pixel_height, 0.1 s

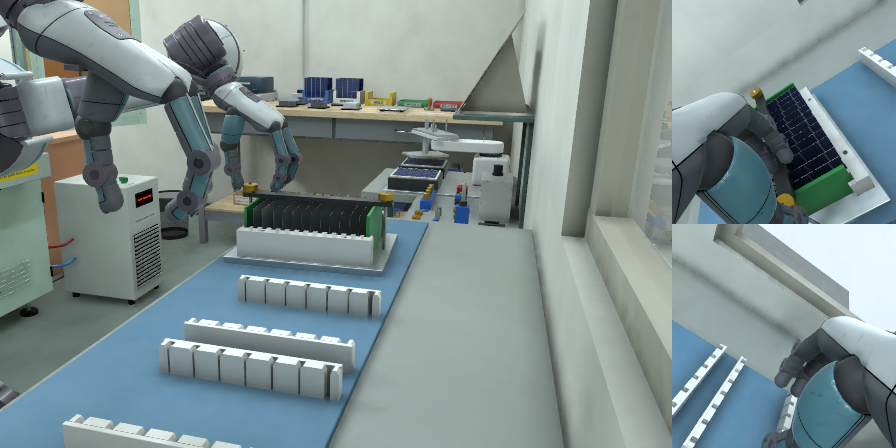R -169 127 535, 0 100 0, 97 0 -25, 52, tips 21 22 153, 34 94 154, 9 94 154. L -134 216 1048, 0 100 0, -98 0 21, 51, tips 24 -23 153, 34 -94 154, 9 -94 154. Base. Camera 351, 0 27 96, 100 -2 0

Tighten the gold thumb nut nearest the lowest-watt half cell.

R146195223500500500501t499500500i500500500m500500500 L254177135500500501501t497501499i500499500m500500501 B500500500
